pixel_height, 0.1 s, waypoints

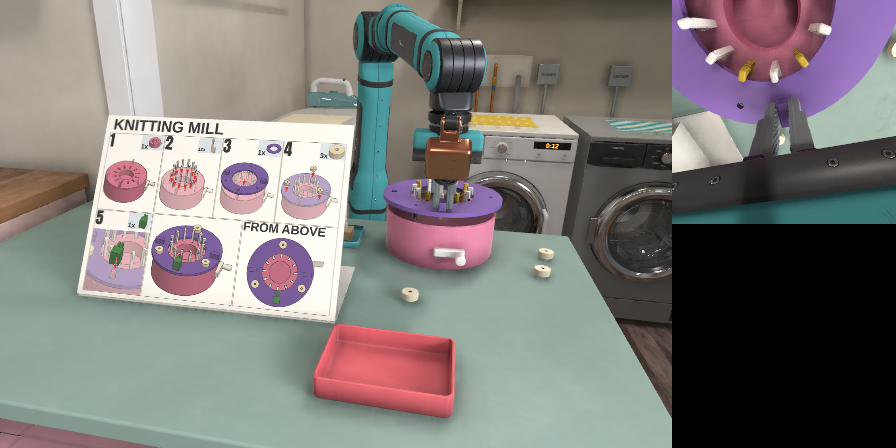R 187 271 836, 0 100 0, 98 0 -19, 11. Camera 399, 0 35 94, 100 -1 0

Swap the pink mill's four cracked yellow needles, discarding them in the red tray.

R443186154500499501489
